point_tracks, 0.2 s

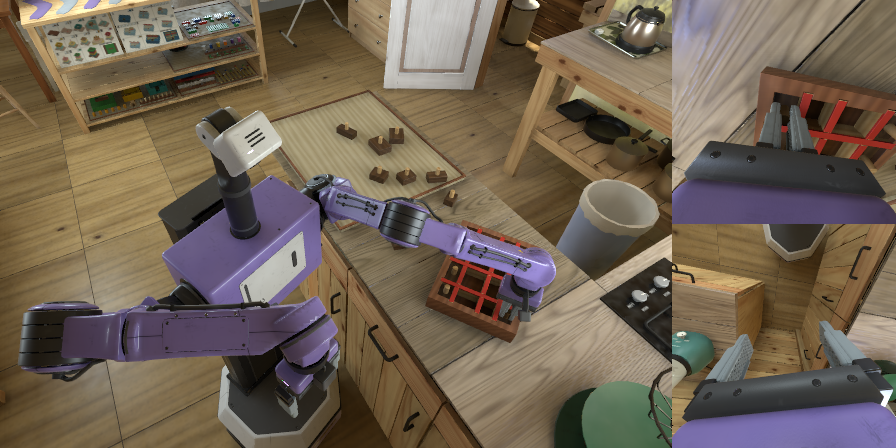R -44 280 726, 0 66 75, 64 -58 50, 94. L 461 237 1118, 0 66 75, -89 -34 30, 14. Base. Camera 1067, 0 -66 -75
0: (306.0, 354.4, 0.636)
1: (287.1, 409.8, 0.697)
2: (331.0, 359.1, 0.755)
10: (521.7, 286.8, 1.028)
11: (500.5, 308.7, 1.123)
12: (513.2, 313.8, 1.113)
base: (0.000, 0.000, 0.000)

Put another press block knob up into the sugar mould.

0: (306.2, 354.3, 0.636)
1: (287.2, 409.7, 0.698)
2: (331.1, 359.0, 0.755)
10: (521.7, 286.9, 1.027)
11: (496.8, 307.2, 1.126)
12: (517.1, 315.3, 1.110)
